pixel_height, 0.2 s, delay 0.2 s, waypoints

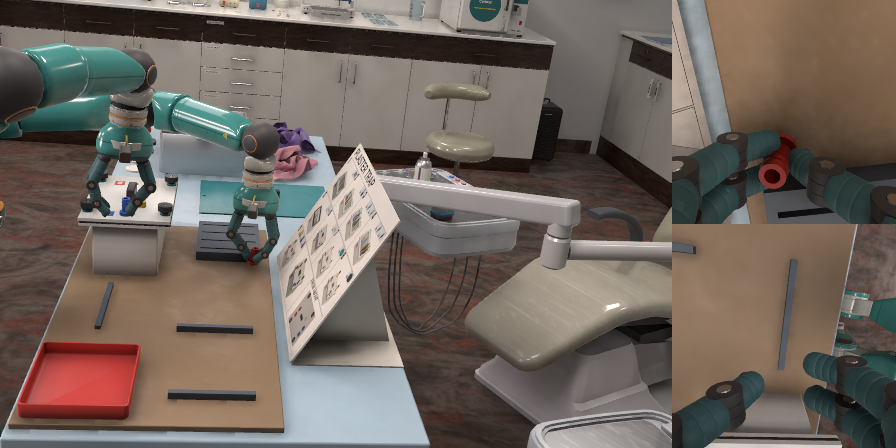R -319 521 1308, -10 100 -2, -96 -10 -28, 24, tips 0 -21 145, 12 20 146, -12 20 146. L -100 676 1510, -1 100 0, -100 -1 6, 4, tips 0 10 143, 12 -11 145, -12 -11 146. Base. Camera 720, 4 37 93, 99 -10 0

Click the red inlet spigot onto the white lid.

R117205199500500500499t500500500i500500500m500500500 L229215110500500501496t500493497i500504498m500506498 B500501500
